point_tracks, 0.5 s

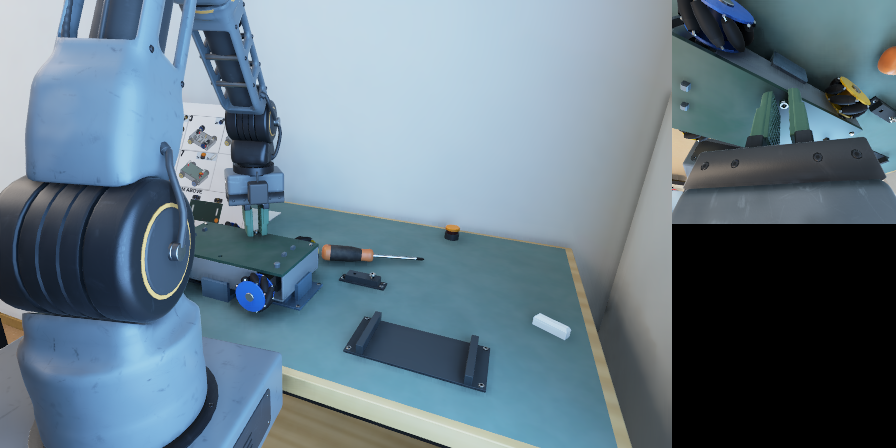R -145 4 760, -4 93 37, 94 -9 32, 14. Base. Camera 362, 3 -93 -35
0: (252.5, 160.0, 0.716)
1: (245.4, 226.0, 0.754)
2: (264.1, 224.3, 0.765)
base: (0.000, 0.000, 0.000)

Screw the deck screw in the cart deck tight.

0: (252.6, 159.9, 0.716)
1: (247.1, 225.8, 0.755)
2: (262.5, 224.4, 0.764)
